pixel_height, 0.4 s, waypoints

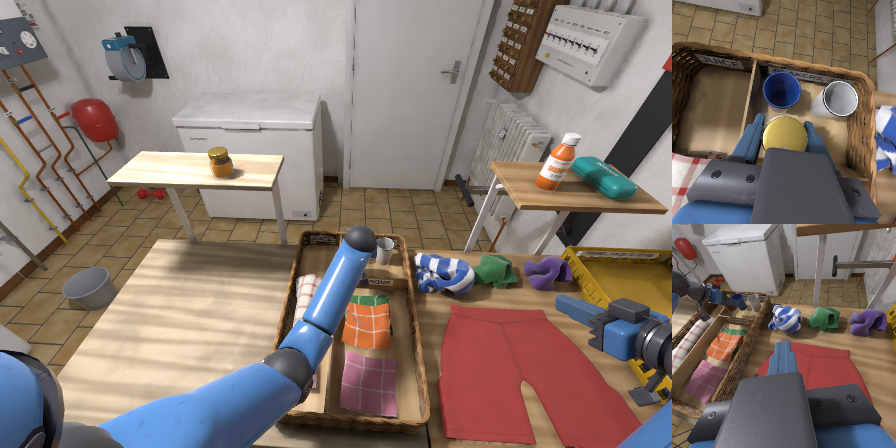R 430 475 312, -26 50 83, 95 0 30, 0. L 70 661 616, 6 81 58, 99 0 -10, 53. Base. Head 13 41. Camera 761, 0 66 75, 100 0 0

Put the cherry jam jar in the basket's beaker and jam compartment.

R564304287500500500503 L357260065500500500495 B500500500
